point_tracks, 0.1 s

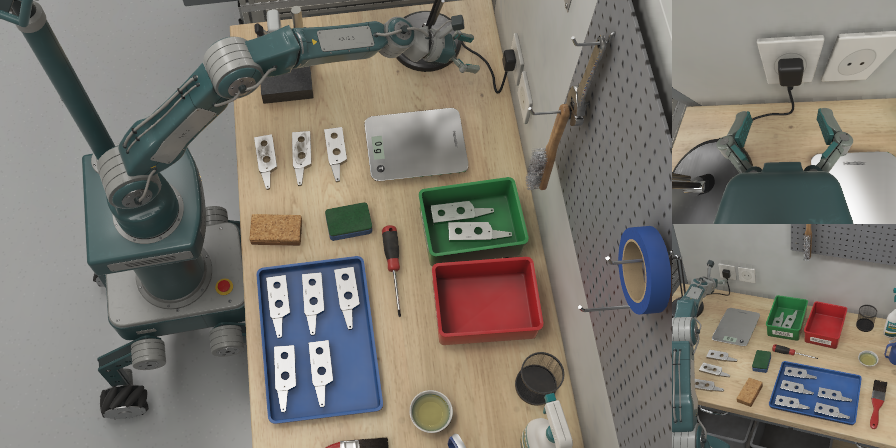R 305 -371 1988, 91 10 40, 9 90 -43, 70. Base. Camera 1814, -5 -42 -91
0: (426.6, 43.5, 1.940)
1: (471.1, 36.7, 2.008)
2: (477.5, 70.3, 1.969)
base: (0.000, 0.000, 0.000)

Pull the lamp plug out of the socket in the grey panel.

0: (426.3, 43.9, 1.940)
1: (470.7, 37.1, 2.007)
2: (477.2, 70.7, 1.969)
